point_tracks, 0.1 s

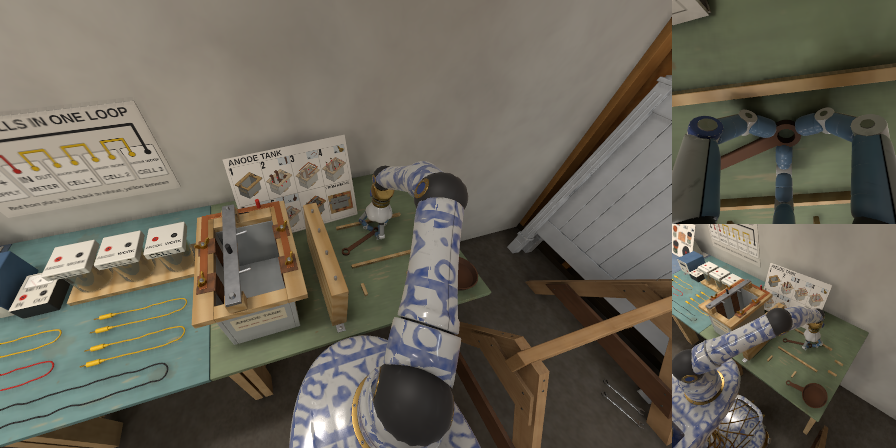R 147 28 1018, 0 67 74, 94 26 -23, 23, tips 0 -18 132, 19 10 131, -17 10 132. Base. Camera 774, 0 -67 -74
0: (378.5, 207.6, 0.929)
1: (368.9, 229.1, 1.023)
2: (380.2, 232.2, 1.013)
3: (0.000, -0.018, 0.132)
4: (0.019, 0.010, 0.131)
5: (-0.017, 0.010, 0.132)
base: (0.000, 0.000, 0.000)

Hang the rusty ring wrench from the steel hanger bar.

0: (378.6, 206.4, 0.925)
1: (371.1, 228.6, 1.017)
2: (378.3, 230.6, 1.010)
3: (0.000, -0.004, 0.123)
4: (-0.002, 0.000, 0.117)
5: (0.004, -0.002, 0.116)
